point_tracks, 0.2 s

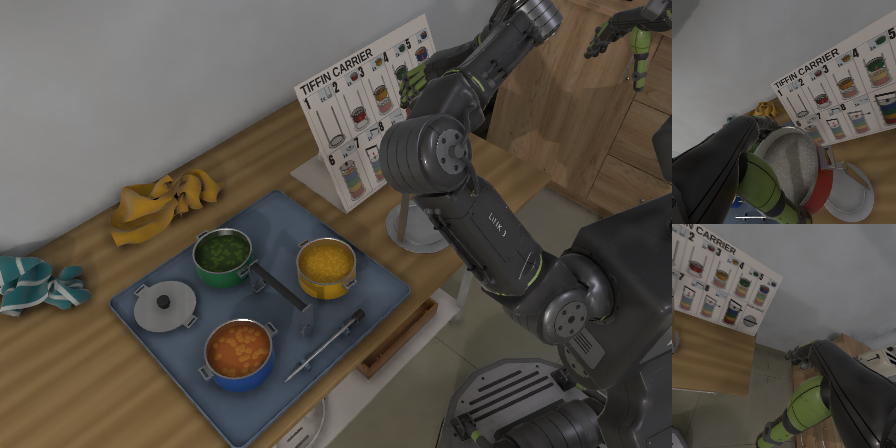R 499 -280 977, 1 67 75, -40 -68 61, 96, tips 15 -12 123, 21 106 124, 4 106 125, -13 107 122, -28 104 102. L 187 -209 961, -2 66 75, 90 34 -28, 96, tips 15 14 122, 21 -112 120, 4 -112 121, -13 -109 121, -28 -105 102. Base. Camera 900, -1 -67 -75
0: (640.4, 1.8, 0.888)
1: (637.3, 83.6, 0.941)
2: (590.9, 51.0, 1.013)
3: (0.015, -0.012, 0.123)
4: (0.021, 0.106, 0.124)
5: (0.004, 0.106, 0.125)
6: (-0.013, 0.107, 0.122)
7: (-0.028, 0.104, 0.102)
10: (453.7, 42.7, 0.871)
11: (473.3, 114.0, 0.945)
12: (410.5, 95.6, 0.977)
13: (0.015, 0.014, 0.122)
14: (0.021, -0.112, 0.120)
15: (0.004, -0.112, 0.121)
16: (-0.013, -0.109, 0.121)
17: (-0.028, -0.105, 0.102)
base: (0.000, 0.000, 0.000)

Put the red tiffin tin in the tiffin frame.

0: (640.5, 1.9, 0.887)
1: (637.4, 83.6, 0.941)
2: (590.9, 51.0, 1.012)
10: (453.6, 48.2, 0.880)
11: (472.2, 118.4, 0.955)
12: (410.3, 100.0, 0.986)
13: (0.011, -0.001, 0.124)
14: (0.019, -0.095, 0.125)
15: (0.005, -0.105, 0.123)
16: (-0.011, -0.099, 0.124)
17: (-0.028, -0.105, 0.101)
